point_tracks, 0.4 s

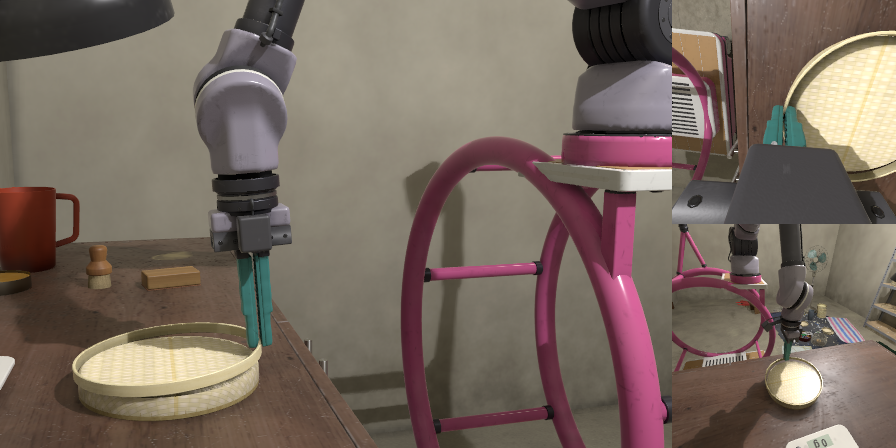R -83 119 747, 6 98 16, -96 10 -25, 2. Camera 275, 0 -99 -15
0: (248.5, 223.9, 0.728)
1: (268.1, 331.9, 0.750)
2: (247.7, 334.8, 0.744)

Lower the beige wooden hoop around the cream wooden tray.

0: (247.8, 229.9, 0.727)
1: (266.7, 337.8, 0.749)
2: (248.4, 340.5, 0.744)
